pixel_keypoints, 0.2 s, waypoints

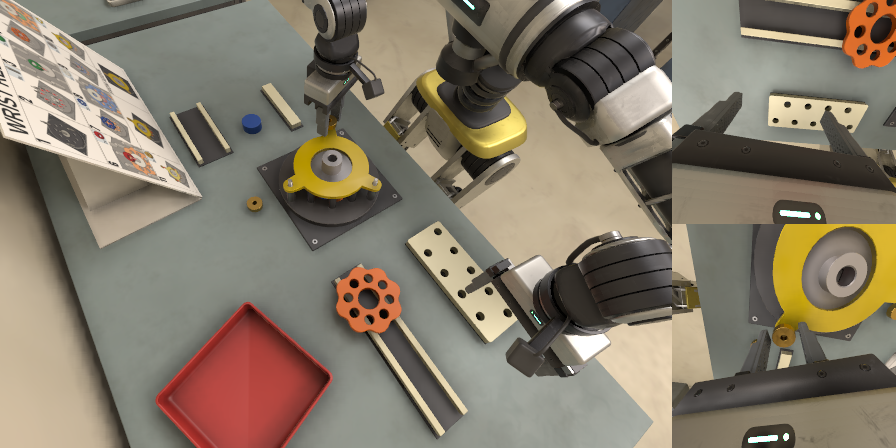R -13 -202 641, -9 45 89, -52 74 -43, 40. L 232 141 457, -8 45 89, -45 -81 37, 110. Base. Camera 566, 8 -45 -89

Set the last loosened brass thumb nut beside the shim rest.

R497266500494341487490351513 L722619500 B500500500
